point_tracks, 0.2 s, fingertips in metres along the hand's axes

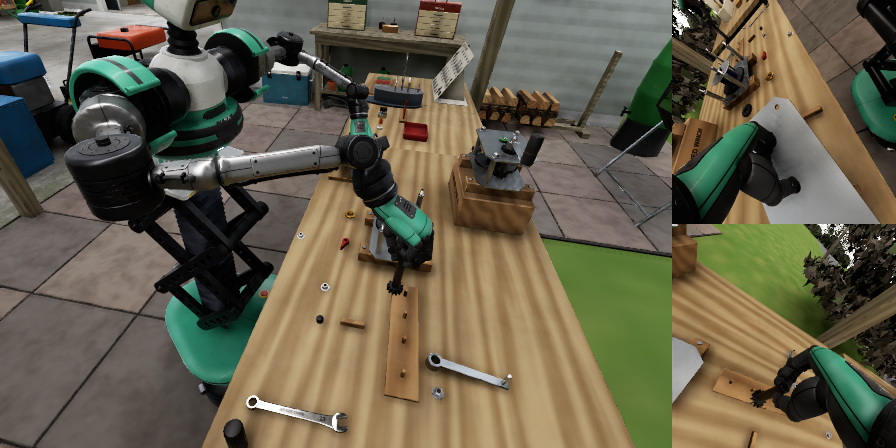R 122 60 617, -5 78 62, 94 25 -24, 7, tips 16 35 124, 24 57 125, 7 58 125, -10 43 56, -22 41 51. L 71 -225 1180, 4 67 74, -6 -74 67, 16, tips 17 -24 124, 16 -65 124, 6 -45 63, -10 -43 56, -22 -41 51. Base. Camera 1447, 5 -78 -62
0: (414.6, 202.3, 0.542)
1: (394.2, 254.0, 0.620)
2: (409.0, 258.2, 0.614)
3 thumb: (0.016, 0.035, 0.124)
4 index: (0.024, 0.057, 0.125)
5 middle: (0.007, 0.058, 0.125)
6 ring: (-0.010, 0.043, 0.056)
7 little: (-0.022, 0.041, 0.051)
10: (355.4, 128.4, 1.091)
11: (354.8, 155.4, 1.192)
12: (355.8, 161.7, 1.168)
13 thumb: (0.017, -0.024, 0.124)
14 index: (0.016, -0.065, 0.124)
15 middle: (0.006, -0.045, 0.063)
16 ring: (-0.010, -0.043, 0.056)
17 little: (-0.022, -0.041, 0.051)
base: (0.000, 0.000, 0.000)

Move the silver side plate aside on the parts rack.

0: (414.2, 202.0, 0.542)
1: (395.9, 254.3, 0.619)
2: (406.6, 257.3, 0.614)
3 thumb: (0.018, 0.047, 0.120)
4 index: (0.022, 0.048, 0.121)
5 middle: (0.007, 0.055, 0.123)
7 little: (-0.021, 0.041, 0.051)
10: (352.2, 128.3, 1.085)
11: (353.0, 156.8, 1.181)
12: (353.1, 160.5, 1.167)
13 thumb: (0.018, -0.047, 0.117)
14 index: (0.018, -0.049, 0.120)
16 ring: (-0.010, -0.043, 0.055)
17 little: (-0.021, -0.041, 0.052)
